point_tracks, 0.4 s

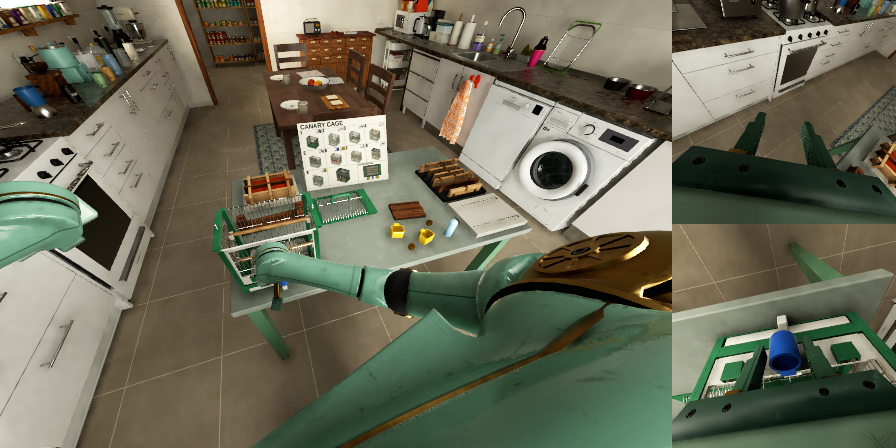R -165 163 688, -12 37 92, -94 24 -23, 50. L -533 14 425, -73 10 68, 46 -66 60, 50. Base. Head -33 47. Camera 696, 0 -68 -74
0: (276.8, 269.1, 0.578)
1: (292.5, 272.7, 0.696)
2: (269.7, 279.5, 0.680)
10: (44.2, 223.7, 0.343)
11: (74.9, 218.3, 0.445)
12: (30.4, 243.3, 0.404)
base: (0.000, 0.000, 0.000)
head: (-0.568, 0.827)

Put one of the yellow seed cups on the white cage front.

0: (275.8, 267.6, 0.558)
1: (292.2, 271.6, 0.676)
2: (268.7, 278.5, 0.661)
10: (44.2, 223.6, 0.343)
11: (74.9, 218.3, 0.445)
12: (30.4, 243.3, 0.404)
